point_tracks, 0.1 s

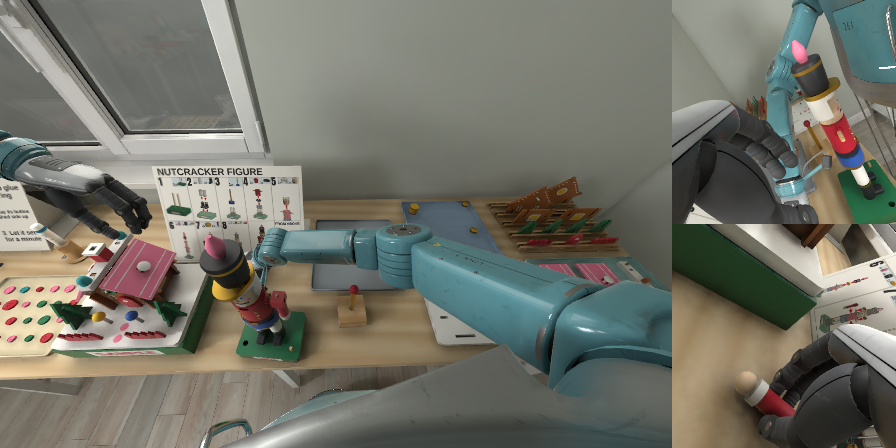R -237 163 669, 0 67 74, -93 -28 25, 13, tips 15 34 123, 24 62 125, 6 62 125. L -364 8 385, 28 79 54, -96 26 12, 36, tips 15 -21 124, 24 -72 125, 7 -72 125. Base. Head -16 48. Camera 625, 0 -67 -74
0: (243.5, 255.0, 0.579)
1: (260.3, 279.4, 0.665)
2: (251.0, 275.7, 0.673)
3: (0.015, 0.034, 0.123)
4: (0.024, 0.062, 0.125)
5: (0.006, 0.062, 0.125)
10: (56.3, 161.7, 0.320)
11: (109.5, 231.5, 0.388)
12: (137.0, 223.2, 0.382)
13: (0.015, -0.021, 0.124)
14: (0.024, -0.072, 0.125)
15: (0.007, -0.072, 0.125)
base: (0.000, 0.000, 0.000)
head: (-0.279, 0.839)

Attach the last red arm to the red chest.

0: (242.3, 252.8, 0.572)
1: (257.6, 277.1, 0.659)
2: (251.9, 274.8, 0.663)
3: (0.016, 0.046, 0.119)
4: (0.022, 0.053, 0.123)
5: (0.005, 0.055, 0.122)
10: (56.6, 161.9, 0.320)
11: (109.7, 231.6, 0.388)
12: (137.1, 223.3, 0.382)
14: (0.023, -0.072, 0.125)
15: (0.006, -0.072, 0.125)
